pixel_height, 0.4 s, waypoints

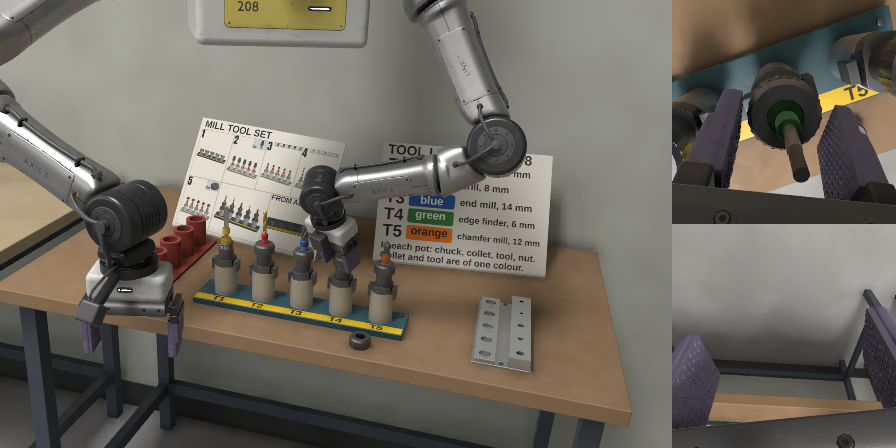R -231 496 780, 0 100 -1, -100 0 -2, 94. L 46 596 1280, 27 92 29, 73 0 -68, 51. Base. Camera 736, 2 38 93, 100 -6 0

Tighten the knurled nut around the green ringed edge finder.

R134339240 L345258140500395500499 B500500500
